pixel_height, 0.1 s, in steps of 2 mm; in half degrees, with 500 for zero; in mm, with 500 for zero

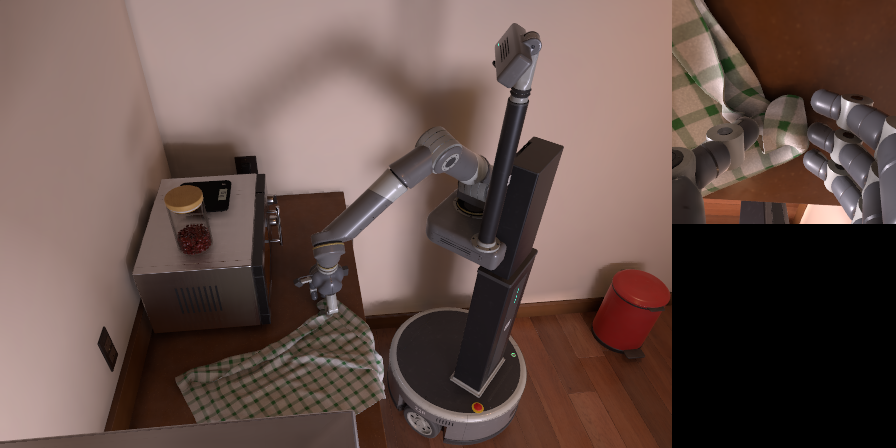R -48 1216 1086, -4 99 14, -29 -15 95, 42, tips 0 -34 176, 30 31 178, 0 31 178, -30 30 178. Camera 2166, -1 64 77, 100 1 0

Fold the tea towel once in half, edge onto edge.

R325299474500500500496t500502500i500499500m500499500r500499500
